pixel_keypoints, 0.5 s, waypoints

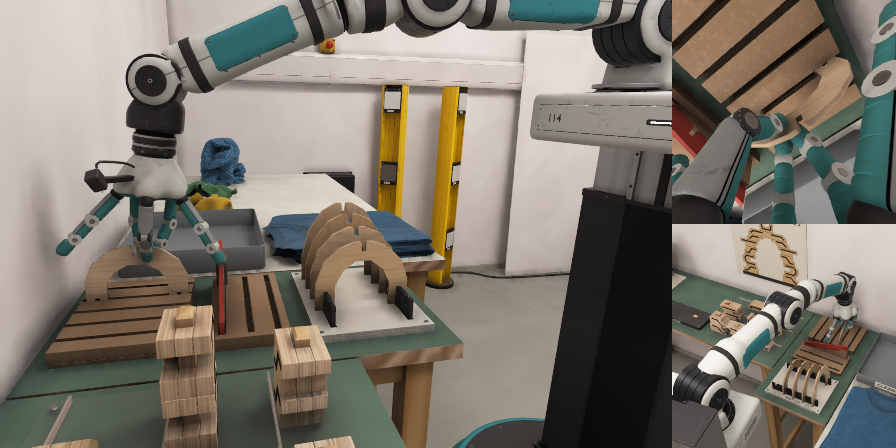R -289 43 678, -15 96 22, -25 -26 93, 1, tips 0 -8 145, 105 -34 136, 5 7 147, -6 7 147, -106 -34 135. Base. Camera 320, 2 -96 -26

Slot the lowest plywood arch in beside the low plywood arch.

R318391482310515464316503501t500530474i496501503m482476475r518475476l509503506 B500500500
